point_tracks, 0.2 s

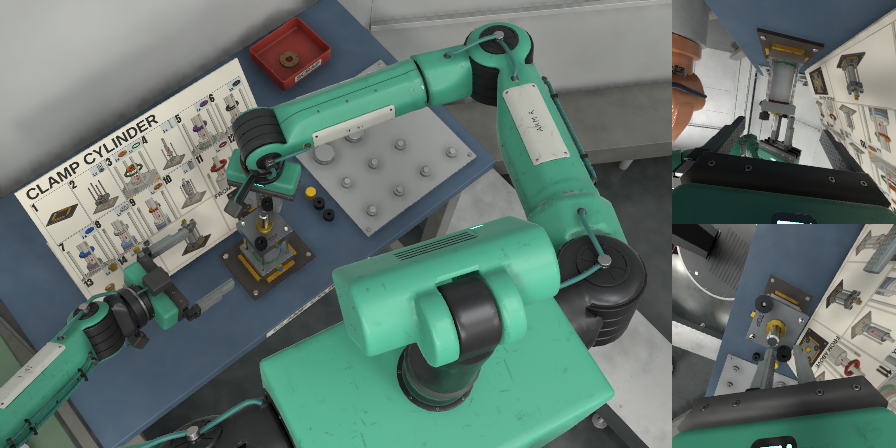R -117 -37 1434, -3 42 91, -97 -24 8, 27. L -218 61 1397, 72 -50 49, -67 -68 29, 110. Base. Camera 1436, 4 -42 -91
0: (262.4, 166.7, 1.325)
1: (279.3, 204.3, 1.432)
2: (252.5, 197.6, 1.436)
10: (142.7, 299.3, 1.338)
11: (178.6, 233.0, 1.416)
12: (227.9, 287.4, 1.378)
base: (0.000, 0.000, 0.000)

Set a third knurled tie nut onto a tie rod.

0: (262.2, 164.8, 1.320)
1: (279.1, 202.7, 1.426)
2: (252.3, 196.0, 1.430)
10: (142.8, 299.3, 1.338)
11: (178.7, 233.0, 1.416)
12: (228.0, 287.4, 1.378)
